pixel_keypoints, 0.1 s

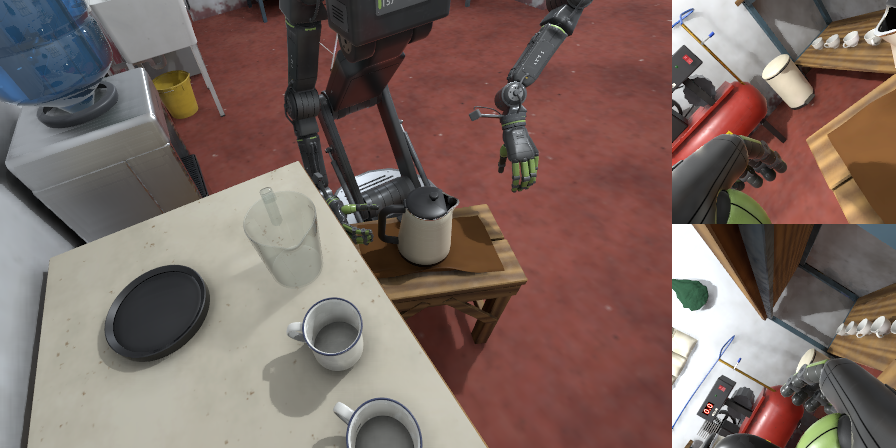R 100 -11 980, 92 3 -38, -27 76 -59, 80, tips 15 -1 124, 21 94 125, 4 94 125, -12 95 121, -28 96 107. L 496 -132 1002, 14 74 66, -9 -65 75, 80, tips 15 1 124, 21 -95 125, 4 -94 125, -13 -94 121, -27 -94 107. Camera 1375, -12 -64 -76

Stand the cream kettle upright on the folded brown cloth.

R486473514528462504517497512t500500500i500499500m500499500r500500500l500500500 L679374500t500500500i500500500m500500500r500500500l500498500
